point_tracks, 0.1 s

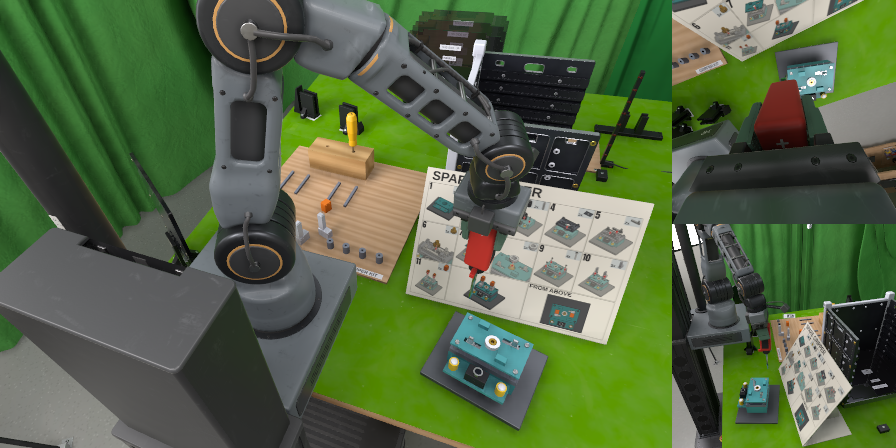R 243 13 703, 17 59 79, 83 34 -44, 42. Base. Camera 851, -7 -70 -71
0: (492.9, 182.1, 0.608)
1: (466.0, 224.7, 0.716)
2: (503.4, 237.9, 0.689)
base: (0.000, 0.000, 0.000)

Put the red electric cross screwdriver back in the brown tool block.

0: (459.2, 166.6, 0.642)
1: (440.1, 209.9, 0.749)
2: (469.5, 219.9, 0.727)
